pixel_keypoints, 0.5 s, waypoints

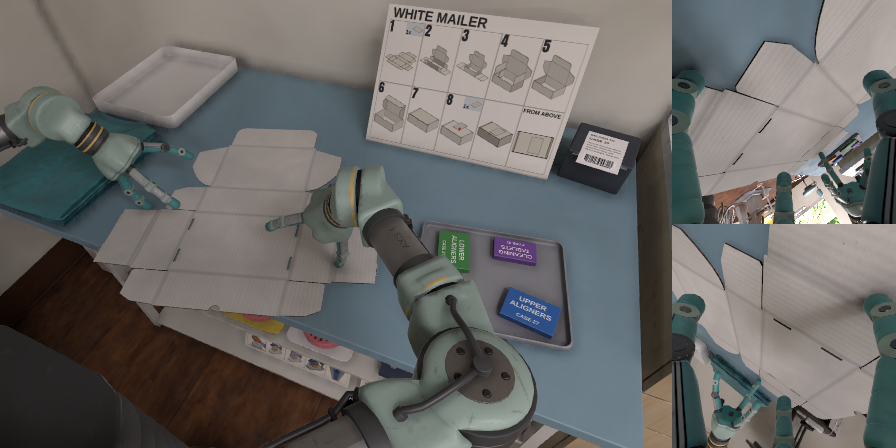R -39 2 775, -31 16 94, -41 87 -29, 142, tips 0 -82 147, 72 41 146, -71 41 147. L -351 -77 874, 62 49 61, 36 -87 34, 142, tips 0 82 147, 71 -41 146, -71 -41 147. Base. Camera 1511, -6 -65 -76

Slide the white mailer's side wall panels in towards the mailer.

R496491494490459498457573486t500501500i505506497m500500500 L279398496351402496314499495i500498499 B500500500
